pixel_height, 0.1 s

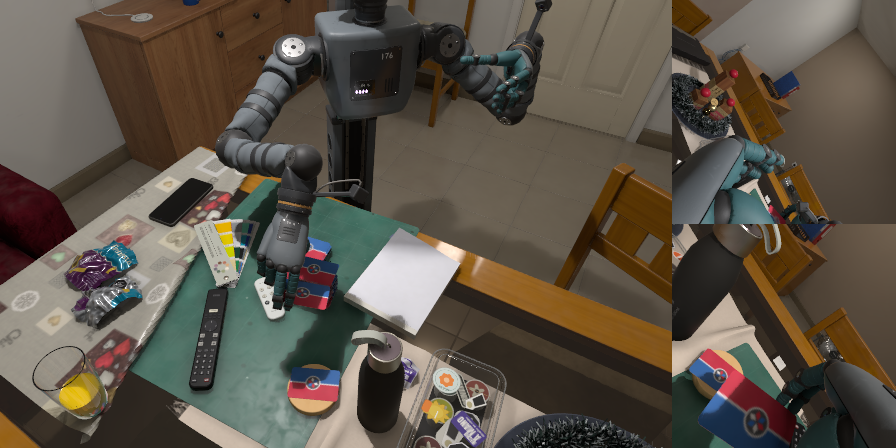R -91 639 498, -17 98 -9, -13 -11 -98, 56, tips 15 11 125, 22 82 126, 6 81 125, -10 40 64, -21 39 58. L 272 398 808, -93 -6 -37, -37 -10 92, 96, tips 15 12 123, 21 -106 124, 4 -106 125, -13 -107 122, -28 -104 102. Camera 789, -1 70 72, 100 1 0

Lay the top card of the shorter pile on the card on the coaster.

R290308137497497502496t500502500i501499500m500499500r500500500l501500501 L482075392500500500500
